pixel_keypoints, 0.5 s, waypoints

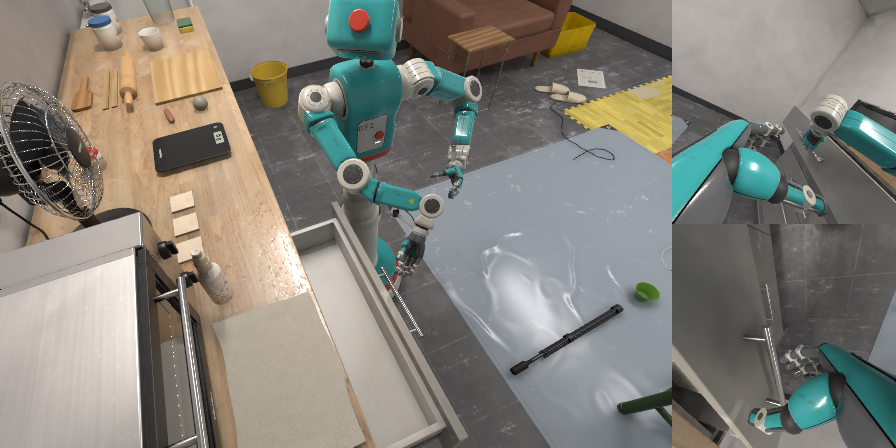R 153 99 872, -59 68 -44, 15 62 77, 51, tips 10 1 82, 14 61 83, 3 61 83, -8 61 80, -18 62 71. L 296 -113 1000, -86 40 -32, -51 -63 58, 63, tips 10 8 81, 14 -69 82, 3 -70 83, -8 -70 80, -19 -69 68. Camera 1588, -6 -63 -77

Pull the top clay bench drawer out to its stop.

R565492445564506385553549374t500500499m500500500l500500500 L635416500594426500614451500
